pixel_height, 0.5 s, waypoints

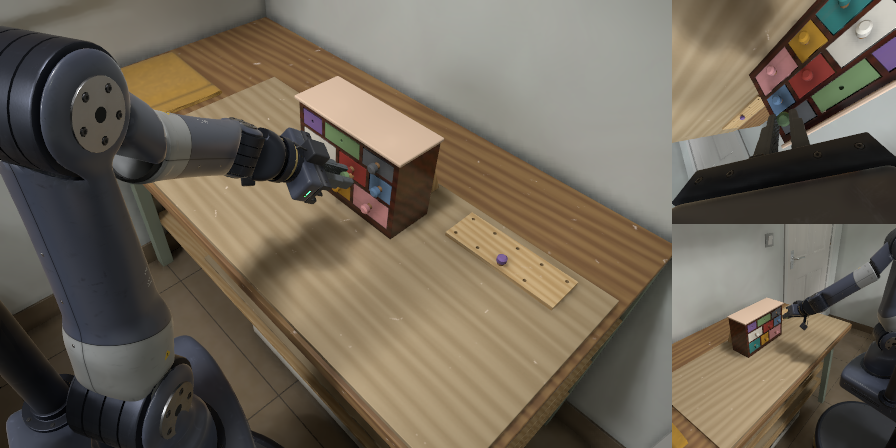R 15 571 664, 68 59 43, -34 -27 90, 17. Base. Camera 747, 1 72 69, 100 -1 0

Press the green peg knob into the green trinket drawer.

R326148170492464455483 B500499500
